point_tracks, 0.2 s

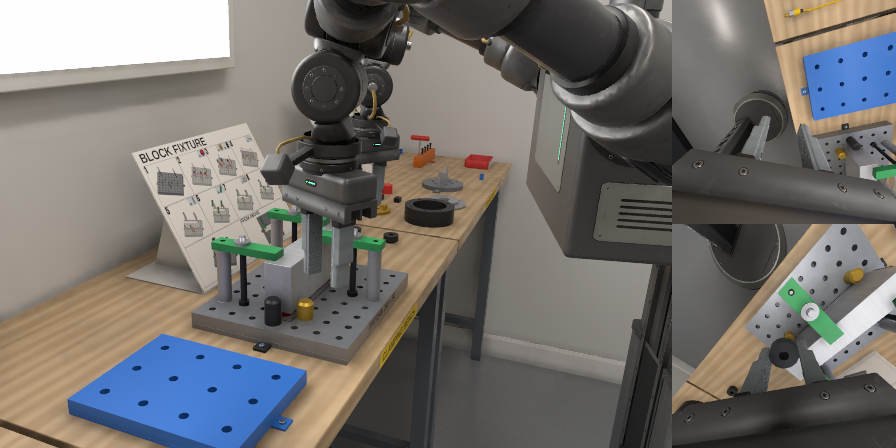R 56 -46 1136, -2 95 32, -83 16 -53, 36. L -11 53 705, -3 95 31, -64 -26 72, 39. Base. Camera 514, 3 -95 -32
0: (368.0, 133.8, 1.098)
1: (377.3, 196.0, 1.151)
2: (353.1, 200.1, 1.121)
10: (327.7, 166.7, 0.667)
11: (309.4, 260.9, 0.726)
12: (341.8, 276.7, 0.683)
base: (0.000, 0.000, 0.000)

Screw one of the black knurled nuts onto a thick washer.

0: (359.4, 139.1, 1.054)
1: (365.2, 203.3, 1.108)
2: (348.5, 208.2, 1.077)
10: (327.9, 166.5, 0.667)
11: (309.7, 260.7, 0.726)
12: (342.0, 276.5, 0.683)
